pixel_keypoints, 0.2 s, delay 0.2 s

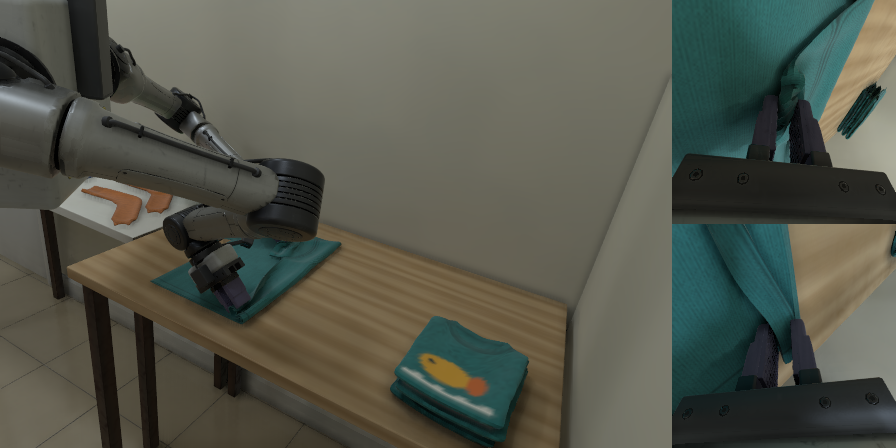R -195 152 867, 54 84 1, 71 -45 -55, 16. L -133 35 1148, 53 85 1, 71 -44 -55, 16. Base. Camera 533, 12 -91 -40

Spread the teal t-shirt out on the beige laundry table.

R364533504 L421459503 B500500500
